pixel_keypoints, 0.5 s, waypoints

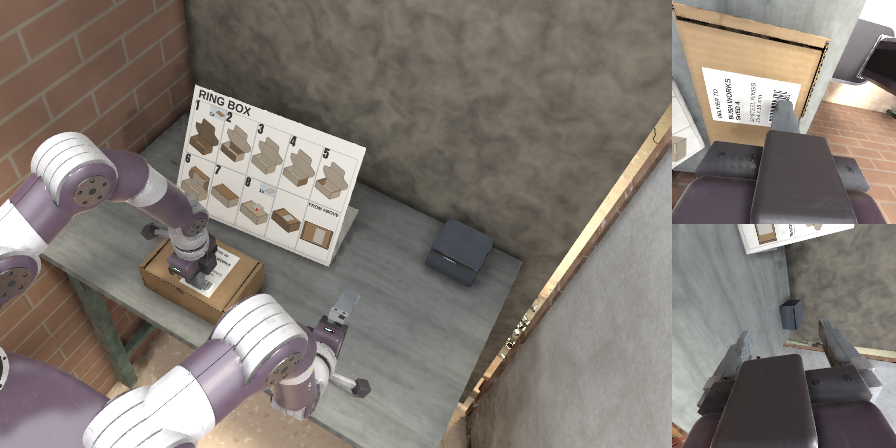R 13 178 1131, 34 -38 86, 26 -84 -48, 94. L -289 119 1265, -9 61 79, -48 67 -57, 0. Base. Camera 2056, 9 -60 -79

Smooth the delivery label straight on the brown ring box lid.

R483695500 L356533495357592492369568502 B500500500
